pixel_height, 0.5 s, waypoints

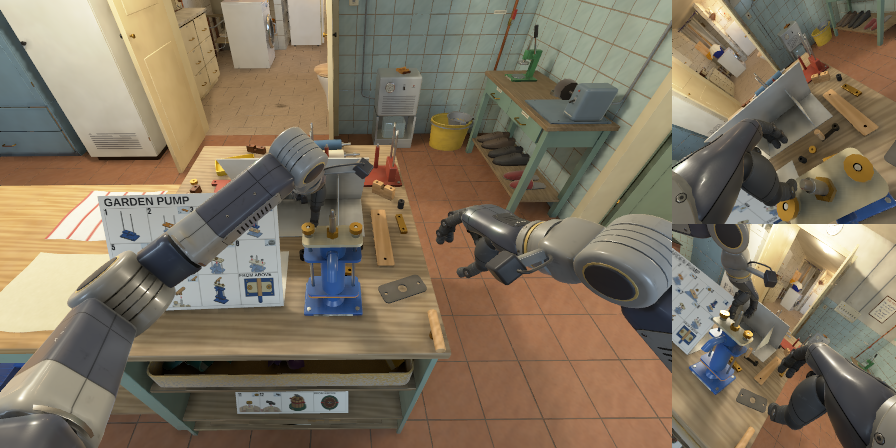R 195 388 343, -19 95 25, -26 -29 92, 46, tips 15 16 124, 24 77 126, 6 78 125, -10 40 66, -21 39 59. L -43 451 519, 0 100 0, 2 0 -100, 57, tips 11 -17 123, 24 -89 126, 7 -89 126, -10 -40 66, -21 -39 59. Base. Head 0 43. Camera 717, 0 68 73, 100 0 0

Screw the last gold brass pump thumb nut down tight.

R452253330500500500500t500500500i500500500r501499499l500500500 L309216266500502500507t494510500i500500500m500499500r500500500l499500500 B500500501 E499500
